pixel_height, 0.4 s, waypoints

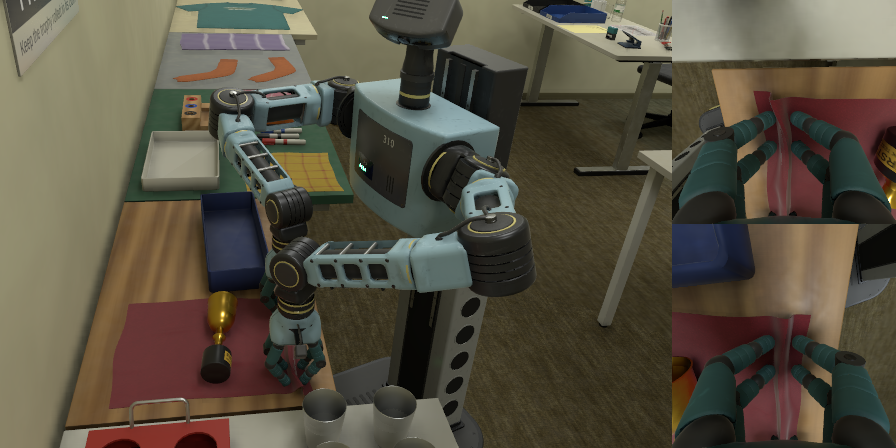R -55 753 968, 0 100 0, 99 0 14, 17, tips 19 -17 131, 19 16 130, -19 16 130, -19 -18 131. L -30 753 788, -1 100 0, -99 -1 -15, 14, tips 19 14 131, 19 -16 131, -19 -16 130, -19 16 131. Base. Camera 767, 3 50 86, 100 -6 0

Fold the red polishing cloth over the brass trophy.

R290306012500500499488t500507501i500494501m500494501r500507501 L298370012500500499488t500492500i500506500m500505500r500494500 B500500500
